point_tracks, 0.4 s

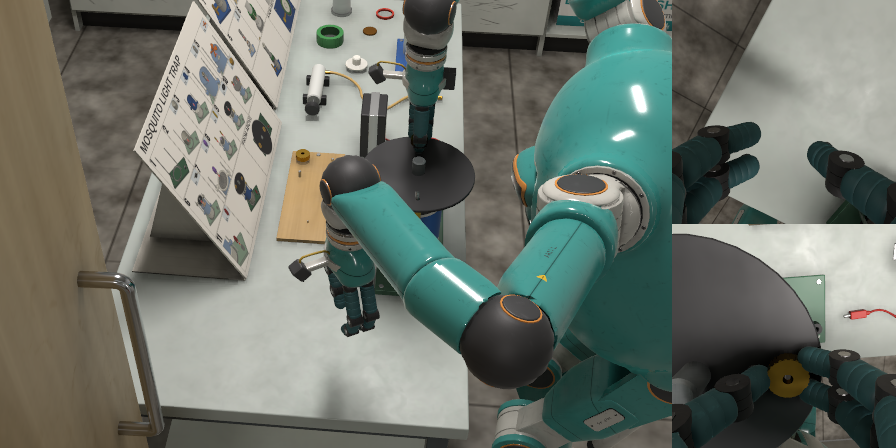R 132 -135 1476, 1 71 71, 11 -70 70, 16, tips 0 -17 145, 12 17 146, -12 16 146. L 16 121 1299, -1 72 69, -40 -63 66, 30, tips 0 24 145, 12 -23 146, -12 -23 146. Base. Camera 1140, 1 -72 -69
0: (423.5, 74.5, 1.391)
1: (418.4, 144.3, 1.463)
2: (419.4, 129.7, 1.488)
3: (0.000, -0.017, 0.145)
4: (0.012, 0.017, 0.146)
5: (-0.012, 0.016, 0.146)
10: (347.9, 249.7, 1.217)
11: (339.2, 298.2, 1.316)
12: (353.9, 323.1, 1.283)
13: (0.000, 0.024, 0.145)
14: (0.012, -0.023, 0.146)
15: (-0.012, -0.023, 0.146)
base: (0.000, 0.000, 0.000)

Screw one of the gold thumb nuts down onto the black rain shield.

0: (425.2, 73.1, 1.391)
1: (421.3, 144.6, 1.460)
2: (417.5, 128.2, 1.489)
3: (0.000, -0.020, 0.145)
4: (0.012, 0.020, 0.147)
5: (-0.012, 0.020, 0.146)
10: (347.8, 250.0, 1.217)
11: (339.1, 298.4, 1.316)
12: (353.9, 323.3, 1.283)
